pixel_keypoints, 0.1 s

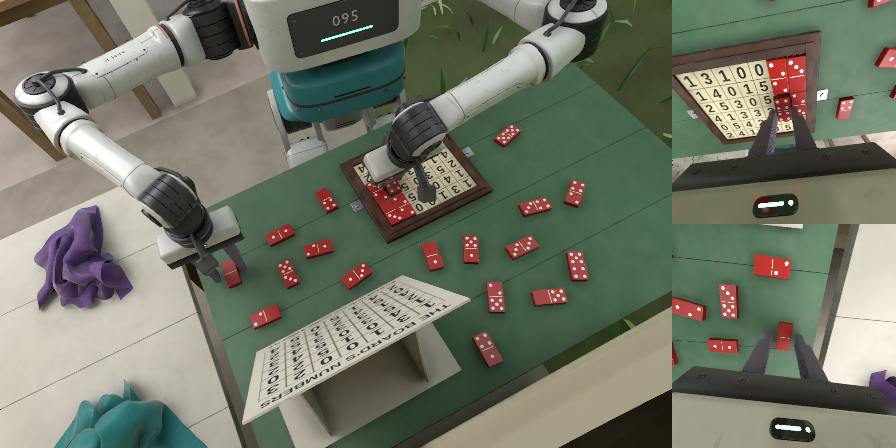R -207 88 856, 12 47 88, -91 39 -9, 41. L 106 -94 893, -5 16 99, -90 43 -11, 26. Base. Camera 1574, -12 -47 -88

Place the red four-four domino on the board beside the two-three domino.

R370529507408559506379578506 L563404501547434502556428499 B500500500
